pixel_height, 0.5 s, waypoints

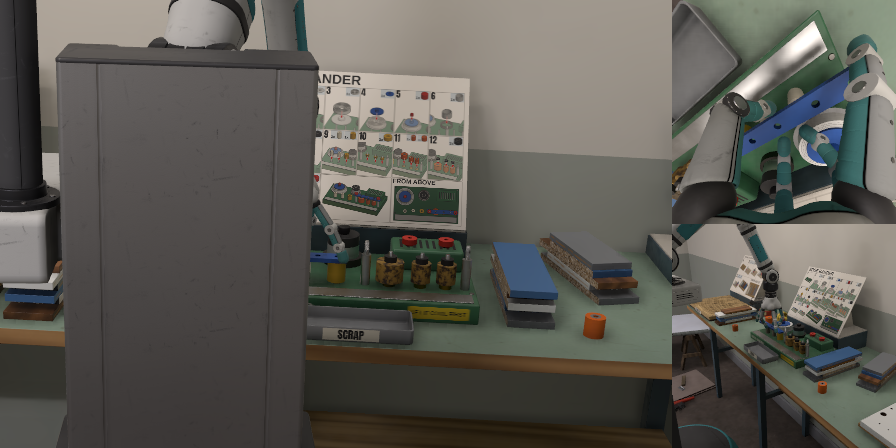R -53 591 1683, 0 100 0, 1 0 100, 41, tips 0 -29 146, 98 -32 141, 16 23 146, -16 23 146, -95 -31 142. Base. Camera 646, 2 31 95, 100 -5 0

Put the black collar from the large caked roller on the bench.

R287231087500500500505t500498500i514495489m502502501r498502501l484495488
